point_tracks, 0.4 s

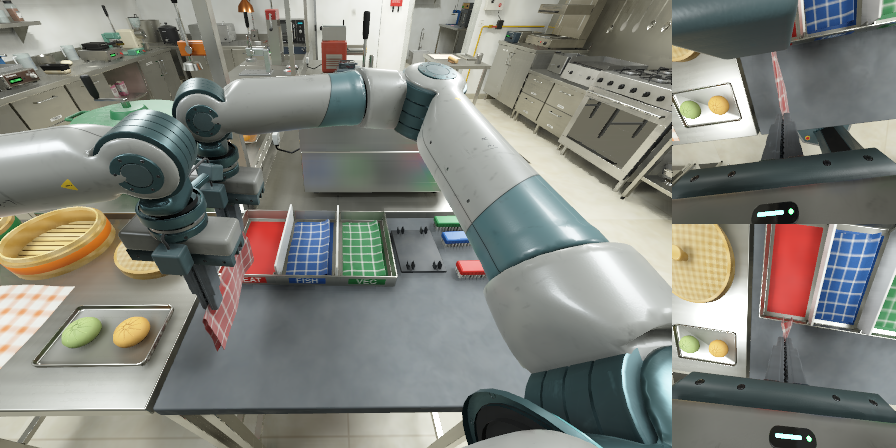R -204 38 526, -9 75 66, 100 8 4, 2. L -206 125 428, -8 75 65, 100 8 4, 2. Base. Camera 545, 0 -75 -66
0: (223.4, 193.1, 0.448)
1: (229.5, 241.3, 0.526)
2: (240.6, 242.0, 0.527)
10: (190.1, 249.1, 0.349)
11: (217.5, 299.2, 0.428)
12: (203.9, 298.3, 0.427)
base: (0.000, 0.000, 0.000)

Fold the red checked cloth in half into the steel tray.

0: (232.3, 172.4, 0.499)
1: (234.0, 218.6, 0.577)
2: (243.1, 219.7, 0.578)
10: (204.2, 216.2, 0.400)
11: (222.1, 265.8, 0.479)
12: (211.0, 264.7, 0.478)
